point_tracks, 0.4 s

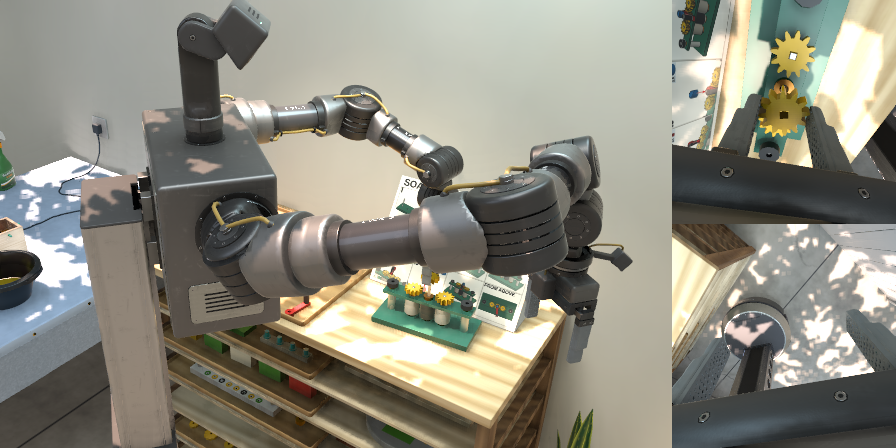R 344 171 1078, -2 88 47, 30 46 -84, 110. L 229 123 1640, -2 88 48, -48 41 -77, 43. Base. Camera 1029, 2 -88 -47
0: (564.6, 266.4, 1.021)
1: (529.1, 307.6, 1.133)
2: (575.6, 355.8, 1.024)
10: (433.9, 230.4, 1.583)
11: (424.7, 279.9, 1.615)
12: (434.4, 267.7, 1.664)
base: (0.000, 0.000, 0.000)

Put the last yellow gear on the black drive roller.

0: (564.6, 266.5, 1.021)
1: (529.2, 307.7, 1.133)
2: (575.7, 355.9, 1.024)
10: (433.6, 234.4, 1.587)
11: (425.2, 282.8, 1.623)
12: (433.4, 272.4, 1.664)
